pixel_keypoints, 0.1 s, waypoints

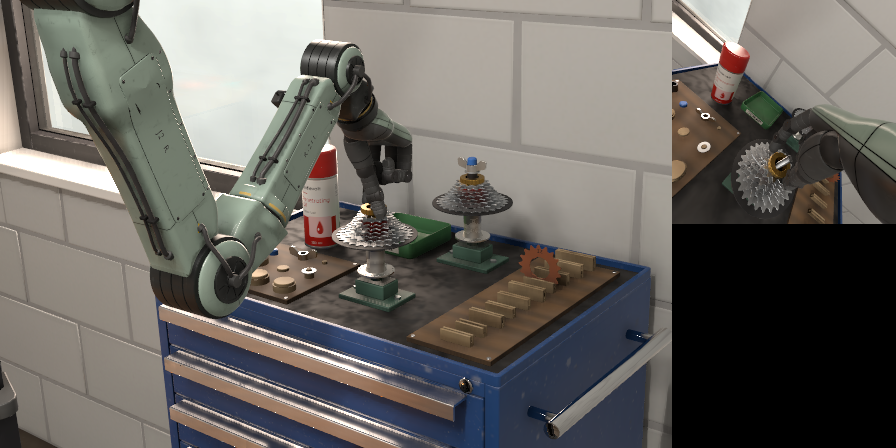R 57 -34 1632, 5 94 33, 54 -30 78, 7, tips -3 38 149, 42 75 150, 8 53 84, -14 49 75. Base. Camera 656, -5 -94 -33

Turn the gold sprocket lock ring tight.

R533350500532468502540462498t511505501i493494499m500500499r500500500
